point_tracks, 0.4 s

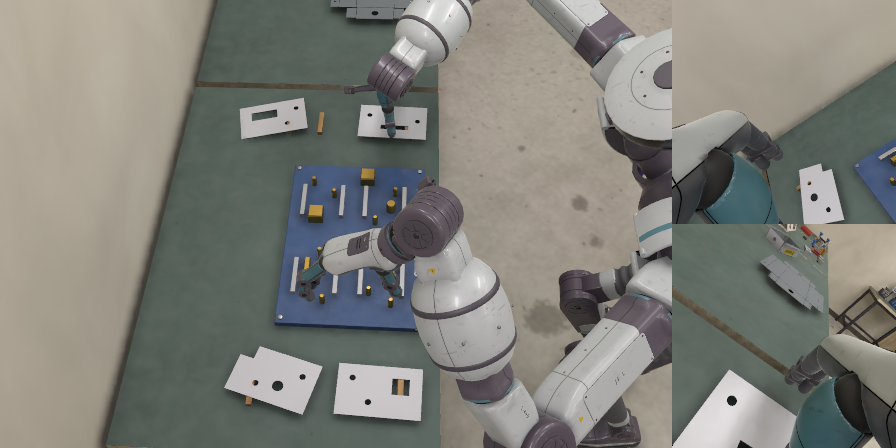R 144 -288 2010, 14 58 80, 12 -81 57, 119, tips 21 -14 152, 30 130 154, 6 130 155. L 28 107 1358, 4 60 80, 100 4 -7, 119, tips 21 14 152, 30 -130 154, 6 -130 154. Base. Camera 2342, -4 -60 -80
0: (388.5, 73.1, 1.913)
1: (390.5, 128.8, 1.970)
2: (394.6, 88.1, 2.049)
3: (0.021, -0.014, 0.152)
4: (0.030, 0.130, 0.154)
5: (0.006, 0.130, 0.155)
10: (350.3, 245.6, 1.262)
11: (392.9, 288.2, 1.353)
12: (310.9, 284.8, 1.363)
13: (0.021, 0.014, 0.152)
14: (0.030, -0.130, 0.154)
15: (0.006, -0.130, 0.154)
base: (0.000, 0.000, 0.000)

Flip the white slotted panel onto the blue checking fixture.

0: (388.2, 75.3, 1.916)
1: (390.1, 130.9, 1.973)
2: (394.2, 90.2, 2.052)
3: (0.021, -0.013, 0.152)
10: (350.3, 245.6, 1.262)
11: (393.0, 288.1, 1.353)
12: (311.0, 284.8, 1.363)
